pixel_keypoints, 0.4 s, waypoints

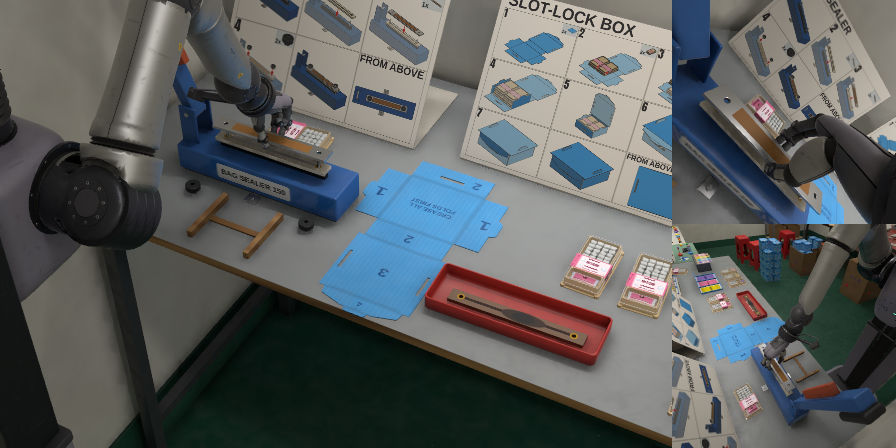R -108 -146 1867, 3 75 66, 48 -59 65, 25, tips 12 21 104, 19 59 105, 5 59 105, -9 36 47. Camera 1239, -3 -75 -67

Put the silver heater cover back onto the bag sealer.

R430281500430377503440362498t501516496i499491498m500492498r500500500
